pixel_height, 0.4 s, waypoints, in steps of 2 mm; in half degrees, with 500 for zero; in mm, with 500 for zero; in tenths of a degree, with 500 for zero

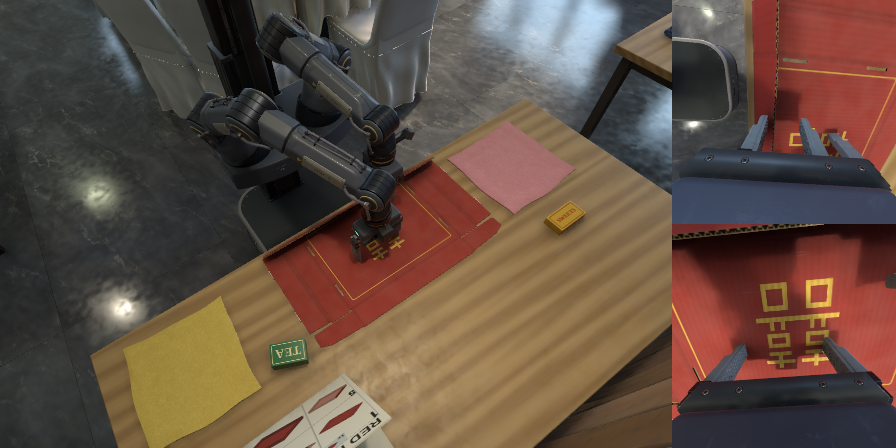R 31 912 533, 0 100 0, 83 0 56, 110. L 59 877 677, 6 100 -8, 54 -10 -83, 45. Base. Camera 1706, -7 83 55, 100 8 0

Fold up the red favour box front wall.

R375246390501500501501 L386197407499500499499 B500500500
